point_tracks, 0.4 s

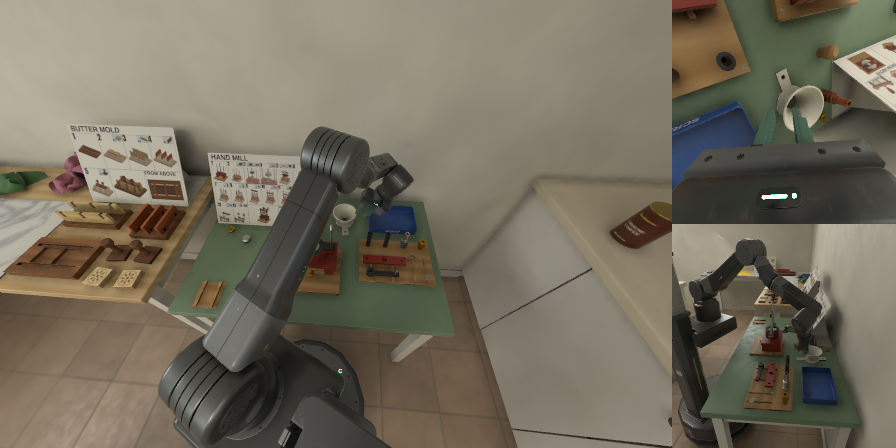R 103 -43 900, -45 44 78, -86 -46 -24, 24. Base. Head -61 50. Camera 775, 0 -64 -77
0: (378.5, 196.5, 0.807)
1: (365.1, 214.9, 0.906)
2: (356.0, 209.7, 0.895)
base: (0.000, 0.000, 0.000)
head: (-1.066, 0.880)

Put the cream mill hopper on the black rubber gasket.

0: (378.5, 196.6, 0.830)
1: (364.3, 213.8, 0.929)
2: (356.2, 207.4, 0.921)
